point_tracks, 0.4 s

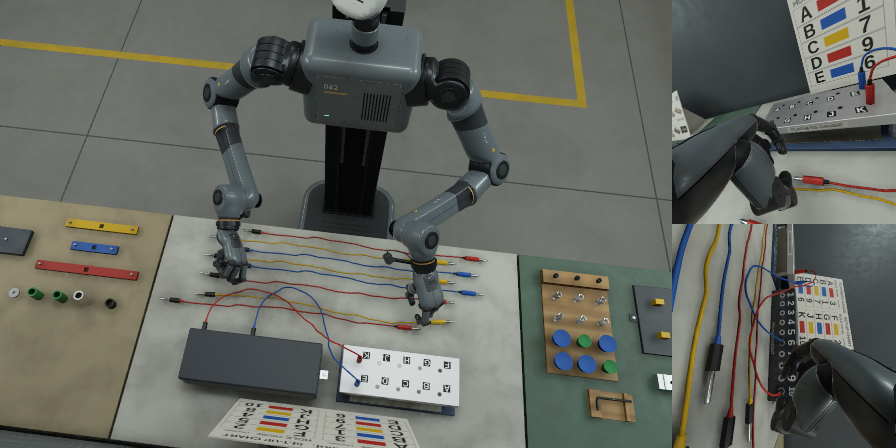R -309 148 1390, -50 80 34, 64 60 -48, 13, tips 17 26 108, 26 67 109, 6 44 74, -13 41 66. L 209 229 1330, -16 58 80, -45 -76 46, 12, tips 17 -26 107, 26 -67 109, 6 -43 74, -13 -41 66. Base. Camera 1394, 3 -44 -90
0: (241.7, 242.5, 1.349)
1: (219.6, 272.9, 1.398)
2: (225.9, 280.7, 1.382)
3: (0.017, 0.026, 0.108)
4: (0.026, 0.067, 0.109)
5: (0.006, 0.044, 0.074)
6: (-0.013, 0.041, 0.066)
10: (428.6, 288.0, 1.235)
11: (411.2, 304.7, 1.338)
12: (417.5, 315.0, 1.323)
13: (0.017, -0.026, 0.107)
14: (0.026, -0.067, 0.109)
15: (0.006, -0.043, 0.074)
16: (-0.013, -0.041, 0.066)
base: (0.000, 0.000, 0.000)

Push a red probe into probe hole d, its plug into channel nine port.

0: (260.1, 229.8, 1.371)
1: (233.2, 250.6, 1.433)
2: (235.5, 259.9, 1.414)
6: (-0.013, 0.040, 0.067)
10: (438.1, 265.3, 1.282)
11: (436.9, 280.6, 1.390)
12: (441.9, 290.4, 1.372)
